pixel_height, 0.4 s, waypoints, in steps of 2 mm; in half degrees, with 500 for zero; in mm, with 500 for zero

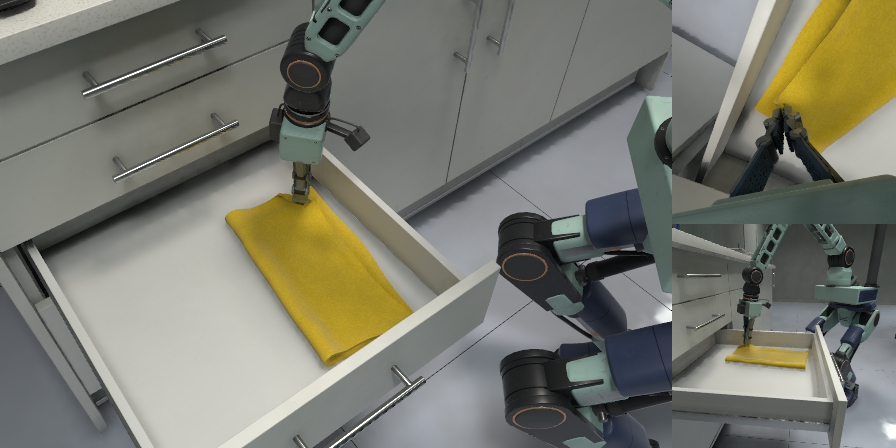R -55 771 738, -8 99 11, -13 10 -99, 3. Camera 1302, 0 76 65, 100 0 0

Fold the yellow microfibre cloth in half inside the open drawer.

R299179280500500500498
